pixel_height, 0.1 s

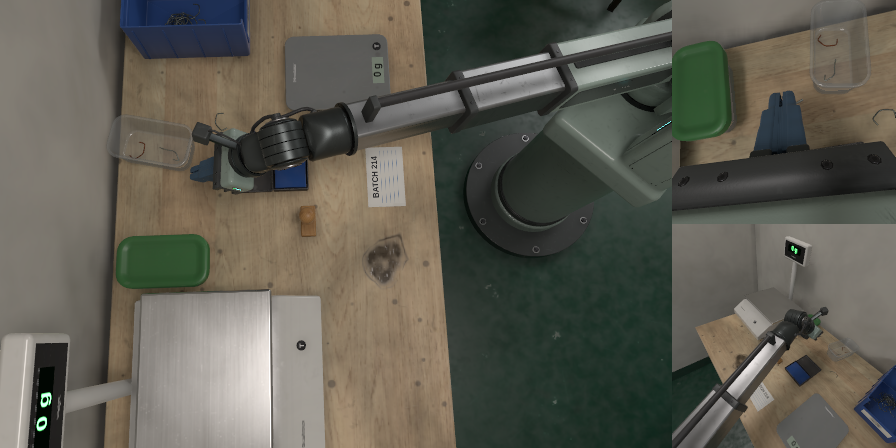R -232 895 284, -73 68 0, -1 -1 100, 1. Camera 1035, 1 98 21, 100 -1 0

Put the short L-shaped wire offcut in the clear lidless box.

R175159134500503491499
